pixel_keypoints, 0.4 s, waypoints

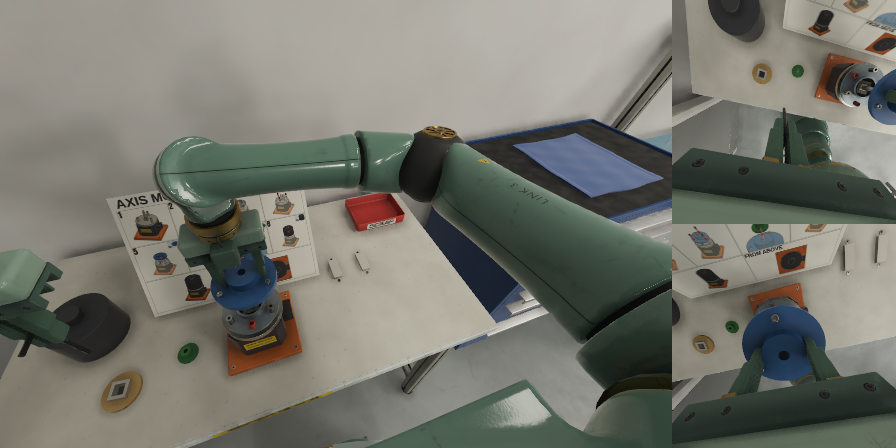R -164 86 456, 0 69 72, 95 -22 21, 56. L -348 132 316, 0 69 72, 95 -22 21, 4. Base. Camera 630, 0 -70 -72

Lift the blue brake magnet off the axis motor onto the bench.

R499480503481560505516546500 L122582498223657497205665500 B500500500
